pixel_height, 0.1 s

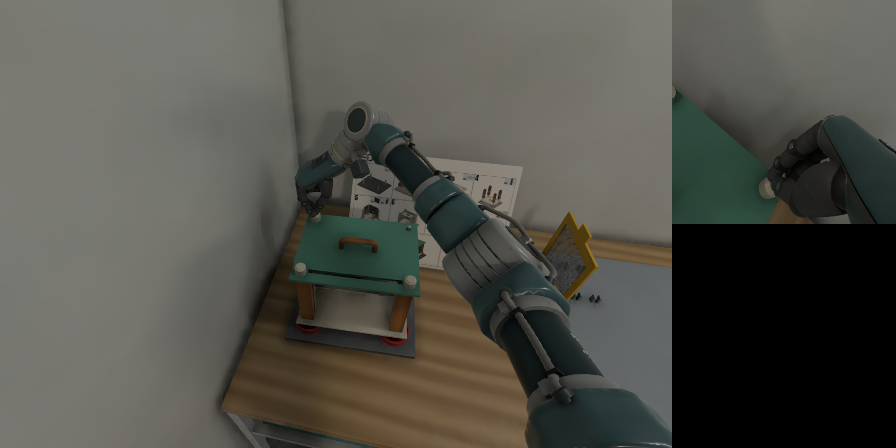R -46 473 527, 0 100 1, -100 0 2, 0, tips 16 47 122, 23 52 125, 5 46 123, -10 40 61, -21 40 56. Base. Head -3 44. Camera 721, 0 70 71, 100 0 0

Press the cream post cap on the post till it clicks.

R315210244500500500501t503521489i497487495m500492495r500500497l500500499 B500500500 E500500
